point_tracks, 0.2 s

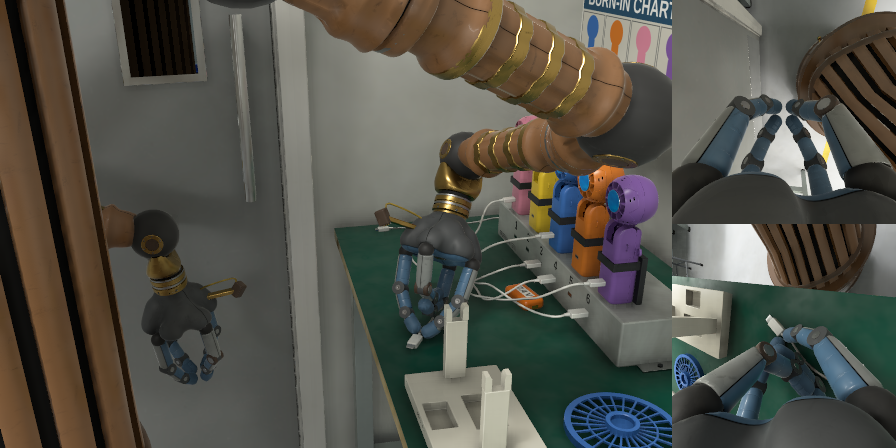R 133 158 1099, -27 95 -16, 45 27 85, 0, tips 0 35 115, 9 2 178, -1 -7 140, -13 0 179. L -250 263 1269, 16 87 46, 82 14 -56, 16, tips 0 18 179, 18 0 178, 0 -18 179, -17 0 178. Base. Camera 1386, -4 -92 -38
0: (439.2, 250.6, 1.118)
1: (417.8, 322.7, 1.091)
2: (422.2, 324.6, 1.108)
3: (0.000, 0.035, 0.115)
4: (0.009, 0.002, 0.178)
5: (-0.001, -0.007, 0.140)
6: (-0.013, 0.000, 0.179)
10: (179.4, 314.2, 1.214)
11: (204.1, 370.8, 1.259)
12: (190.1, 365.7, 1.279)
13: (0.000, 0.018, 0.179)
14: (0.018, 0.000, 0.178)
15: (0.000, -0.018, 0.179)
16: (-0.017, 0.000, 0.178)
base: (0.000, 0.000, 0.000)

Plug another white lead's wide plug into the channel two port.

0: (438.5, 254.7, 1.119)
1: (416.9, 326.8, 1.092)
2: (421.3, 328.5, 1.110)
3: (0.000, 0.034, 0.120)
4: (0.016, -0.003, 0.180)
5: (0.000, -0.013, 0.130)
6: (-0.012, -0.001, 0.178)
10: (179.7, 314.1, 1.215)
11: (204.3, 370.7, 1.259)
12: (190.4, 365.6, 1.280)
13: (0.000, 0.017, 0.178)
14: (0.018, 0.000, 0.179)
16: (-0.018, 0.000, 0.178)
